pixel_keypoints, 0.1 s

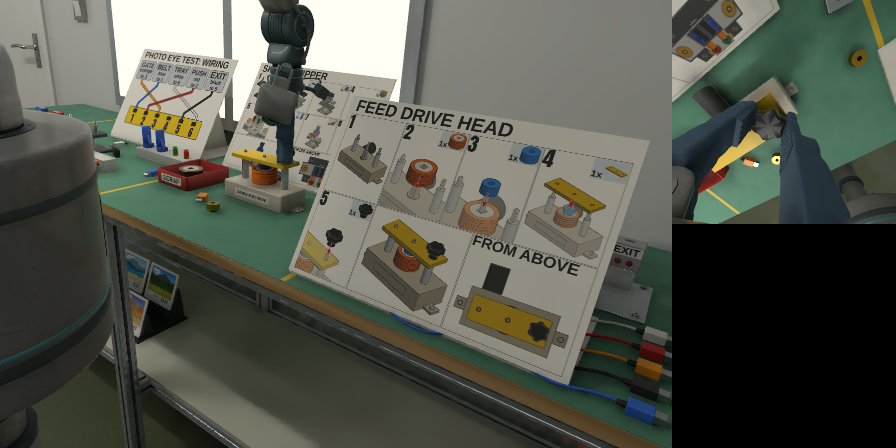R -104 -137 1001, -6 93 37, 5 37 -93, 34. Base. Camera 364, 6 -93 -37

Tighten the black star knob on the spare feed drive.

R450309499450395497447403502 B500500500
